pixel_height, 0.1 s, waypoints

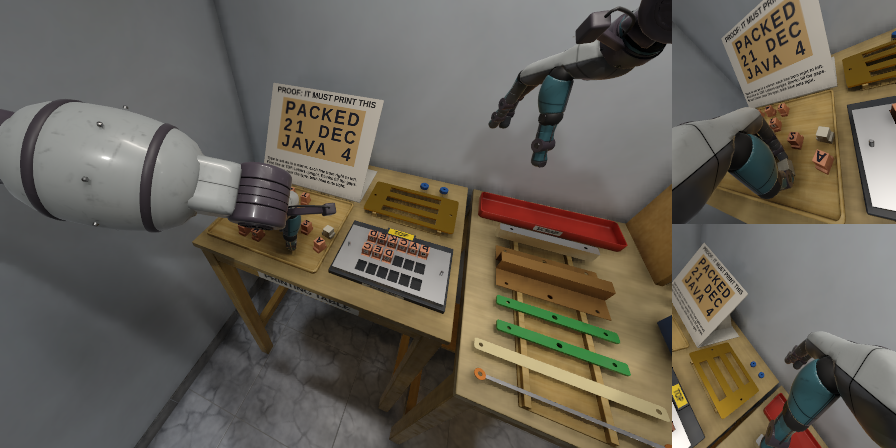R 343 236 460, 0 100 0, -5 0 100, 119, tips 21 -14 152, 30 130 154, 6 130 154. L -105 464 405, 0 100 0, 16 0 -99, 5, tips 21 -40 153, 24 -77 154, 9 -54 87. Base. Head -3 46. Camera 494, 0 72 70, 100 0 0

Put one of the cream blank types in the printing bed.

R517135257t500500500i500500500m500500500 L290236035500500500496t500496499i501504499m500500500 B500500500 E499500
